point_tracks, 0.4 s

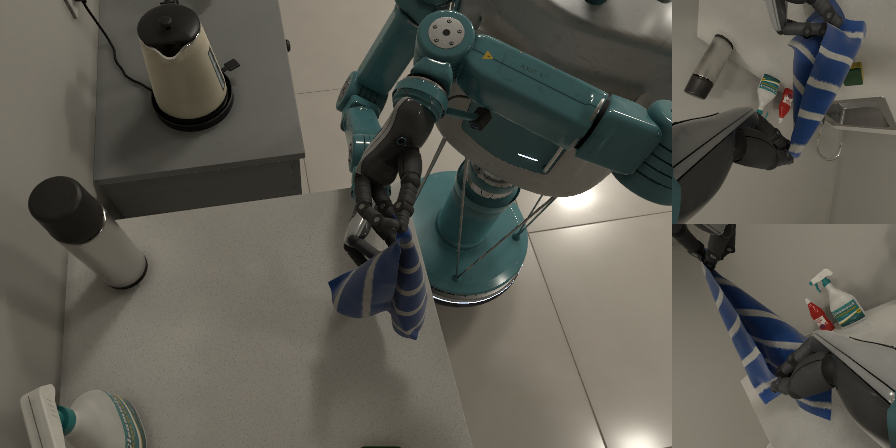R 93 74 754, 59 77 -26, -79 47 -40, 0, tips 15 39 125, 21 48 125, 4 47 126. L 70 0 550, 9 82 -56, 81 -39 -44, 0, tips 13 -47 124, 22 -51 126, 3 -51 125. Camera 1749, 3 -43 -90
0: (349.2, 211.3, 0.785)
1: (401.9, 269.1, 0.758)
2: (392.0, 275.9, 0.750)
3: (0.015, 0.039, 0.125)
4: (0.021, 0.048, 0.125)
5: (0.004, 0.047, 0.126)
10: (382.8, 141.8, 0.617)
11: (407.1, 219.1, 0.545)
12: (391.2, 226.2, 0.554)
13: (0.013, -0.047, 0.124)
14: (0.022, -0.051, 0.126)
15: (0.003, -0.051, 0.125)

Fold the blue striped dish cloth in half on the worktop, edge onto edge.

3: (0.021, 0.081, 0.101)
4: (0.017, 0.021, 0.109)
5: (0.006, 0.033, 0.117)
10: (382.8, 141.7, 0.616)
11: (407.1, 219.0, 0.545)
12: (391.2, 226.2, 0.554)
13: (0.021, -0.083, 0.101)
14: (0.018, -0.022, 0.109)
15: (0.005, -0.037, 0.117)
